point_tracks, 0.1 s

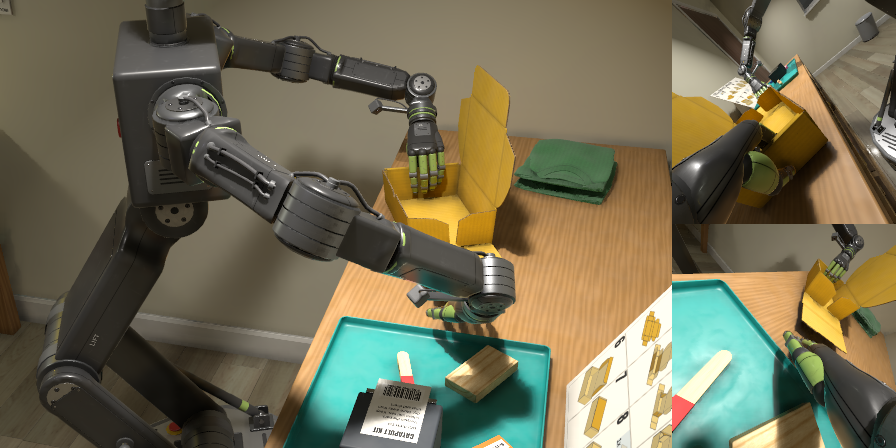R 202 211 1392, 2 89 46, -5 -46 89, 28, tips 56 104 74, 26 140 101, 4 154 102, -18 145 97, -40 123 85. L 178 -80 1841, 7 98 21, 8 -22 97, 3, tips 16 -38 123, 23 -58 126, 4 -55 125, -12 -52 120, -26 -52 109. Base. Camera 1732, -2 -86 -50
0: (463.4, 289.8, 1.337)
1: (462.3, 361.8, 1.370)
2: (457.0, 344.2, 1.413)
3: (0.056, 0.104, 0.074)
4: (0.026, 0.140, 0.101)
5: (0.004, 0.154, 0.102)
6: (-0.018, 0.145, 0.097)
7: (-0.040, 0.123, 0.085)
10: (415.2, 129.8, 1.816)
11: (418.0, 184.7, 1.853)
12: (418.2, 186.6, 1.830)
13: (0.016, -0.038, 0.123)
14: (0.023, -0.058, 0.126)
15: (0.004, -0.055, 0.125)
16: (-0.012, -0.052, 0.120)
17: (-0.026, -0.052, 0.109)
base: (0.000, 0.000, 0.000)

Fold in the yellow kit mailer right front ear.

0: (470.0, 287.3, 1.344)
1: (469.6, 359.1, 1.377)
2: (463.2, 341.7, 1.420)
3: (0.055, 0.104, 0.074)
4: (0.027, 0.143, 0.097)
5: (0.004, 0.153, 0.102)
6: (-0.018, 0.145, 0.098)
10: (415.1, 130.4, 1.816)
11: (417.9, 185.4, 1.851)
12: (418.1, 187.0, 1.832)
13: (0.013, -0.061, 0.114)
14: (0.020, -0.039, 0.118)
15: (0.005, -0.047, 0.121)
16: (-0.012, -0.047, 0.117)
17: (-0.025, -0.051, 0.109)
